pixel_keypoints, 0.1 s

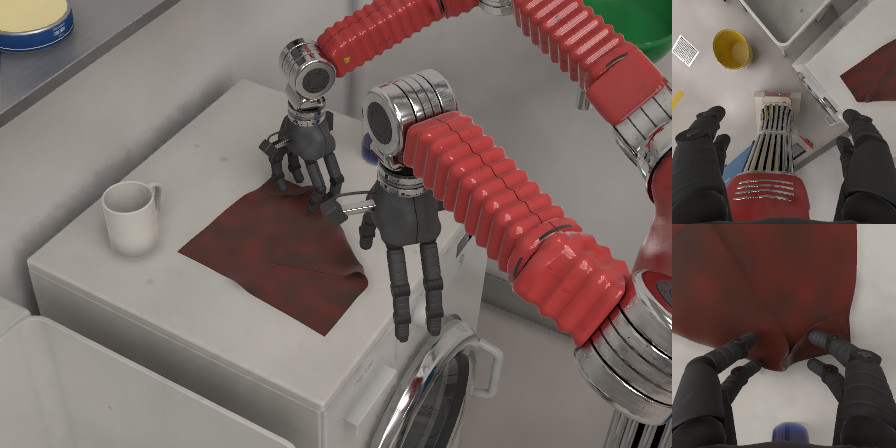R -51 -56 1700, -3 76 65, -68 -49 54, 56, tips 19 -36 147, 18 36 147, -18 36 147, -18 -36 147. L 72 64 1168, -1 74 67, -25 -65 72, 126, tips 18 74 147, 18 -74 147, -18 -74 147, -18 74 147. Camera 1973, 1 -74 -67

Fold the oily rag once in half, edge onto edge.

R470346493485452492453418494t500498500i500501500m500501500r500499500 L567464500
